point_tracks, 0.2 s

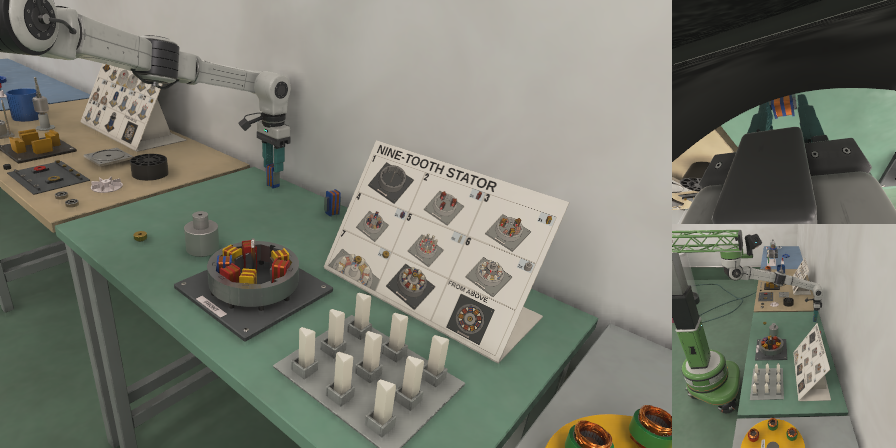R -182 -171 1507, -5 89 46, 69 36 -62, 39. Base. Camera 616, 5 -89 -46
0: (272.3, 123.8, 1.452)
1: (266.3, 161.2, 1.525)
2: (278.8, 167.0, 1.489)
base: (0.000, 0.000, 0.000)

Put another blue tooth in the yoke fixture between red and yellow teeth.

0: (272.0, 123.7, 1.453)
1: (270.1, 162.9, 1.514)
2: (274.5, 165.0, 1.501)
